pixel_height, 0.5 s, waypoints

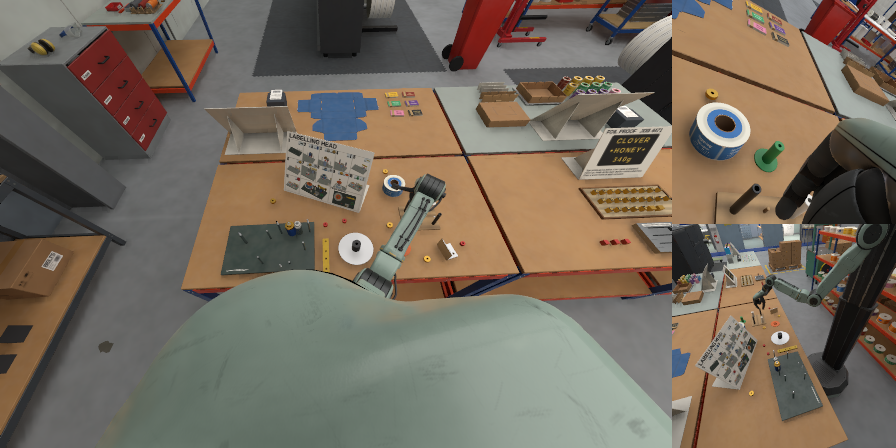R 313 743 538, -1 100 -1, 47 1 88, 13, tips 20 34 149, 20 79 150, 8 52 90, -13 48 80. Base. Head -26 59. Camera 943, 0 86 51, 100 0 0

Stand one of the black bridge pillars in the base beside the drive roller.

R442209125500510499501t500499499i500500500m500500500r500500500
